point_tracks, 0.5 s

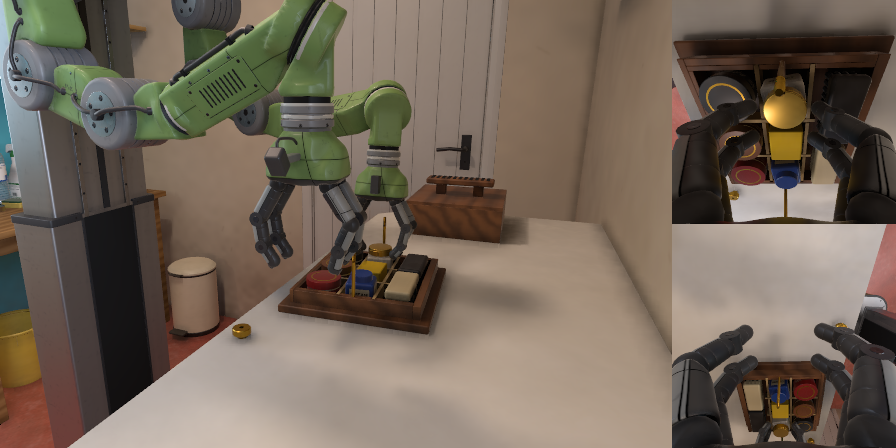R -32 37 567, 0 97 26, -95 -8 30, 61, tips 19 -38 146, 18 38 147, -18 37 147, -18 -38 146. L 77 44 862, -5 99 16, 93 10 -34, 54, tips 18 35 147, 18 -35 146, -18 -34 146, -18 34 147. Base. Camera 333, 0 -97 -26
0: (307.0, 154.2, 0.536)
1: (340.2, 257.3, 0.555)
2: (278.0, 250.5, 0.579)
3: (0.019, -0.038, 0.146)
4: (0.018, 0.038, 0.147)
5: (-0.018, 0.037, 0.147)
6: (-0.018, -0.038, 0.146)
10: (380.9, 181.5, 0.843)
11: (396.5, 249.2, 0.850)
12: (357.7, 244.4, 0.875)
13: (0.018, 0.035, 0.147)
14: (0.018, -0.035, 0.146)
15: (-0.018, -0.034, 0.146)
16: (-0.018, 0.034, 0.147)
base: (0.000, 0.000, 0.000)

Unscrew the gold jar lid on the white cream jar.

0: (307.0, 154.2, 0.536)
1: (339.9, 257.3, 0.555)
2: (278.2, 250.5, 0.579)
3: (0.018, -0.039, 0.146)
5: (-0.018, 0.037, 0.146)
6: (-0.018, -0.037, 0.146)
10: (379.9, 181.0, 0.843)
11: (389.0, 250.3, 0.841)
12: (358.6, 241.3, 0.891)
13: (0.018, 0.035, 0.146)
15: (-0.018, -0.035, 0.146)
16: (-0.018, 0.035, 0.146)
